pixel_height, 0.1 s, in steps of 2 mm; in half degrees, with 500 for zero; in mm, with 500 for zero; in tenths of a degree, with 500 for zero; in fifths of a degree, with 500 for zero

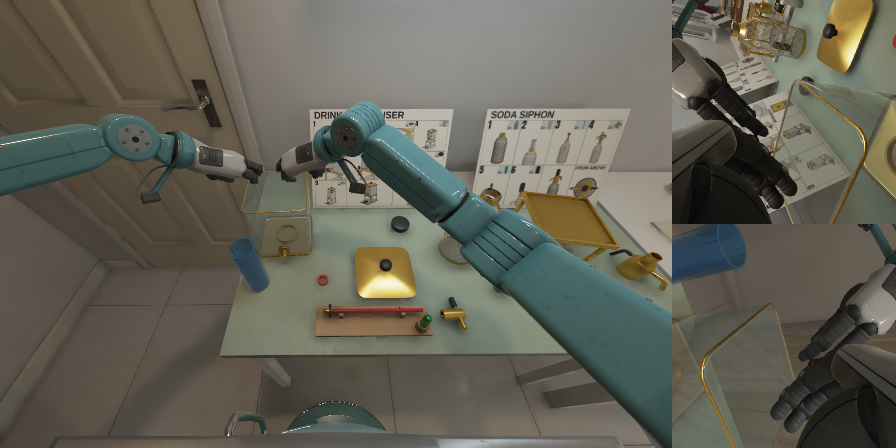R -75 376 462, -3 82 58, -100 1 -6, 36, tips 15 21 124, 21 72 125, 4 73 125. L -220 377 454, -3 82 57, -100 0 -6, 36, tips 15 -22 124, 21 -72 125, 4 -72 125. Base. Head 0 50. Camera 1369, 0 77 64, 100 0 0

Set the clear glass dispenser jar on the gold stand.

R304179491500500500501t500500500i500500500m500500500 L241182490500500500501t500500500i500500500m500499500
